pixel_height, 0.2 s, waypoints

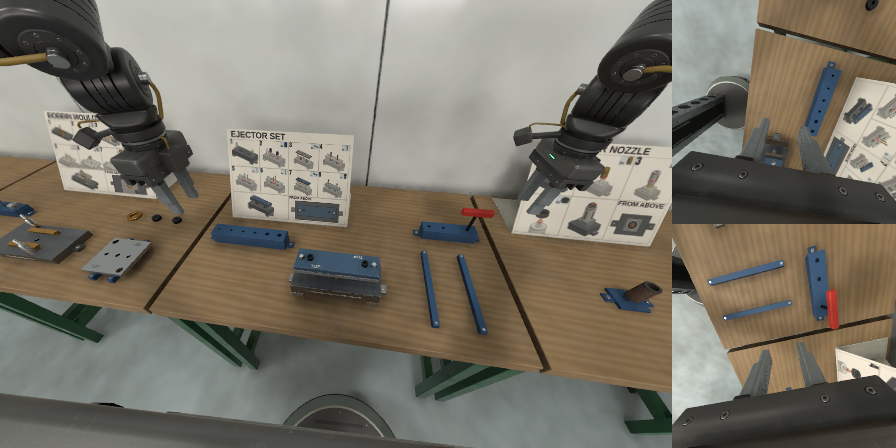R 421 315 372, 0 100 0, 13 0 99, 36. L -308 292 350, 0 100 0, 14 0 99, 40. Base. Camera 576, 0 72 70, 100 0 0

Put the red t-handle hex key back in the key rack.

done
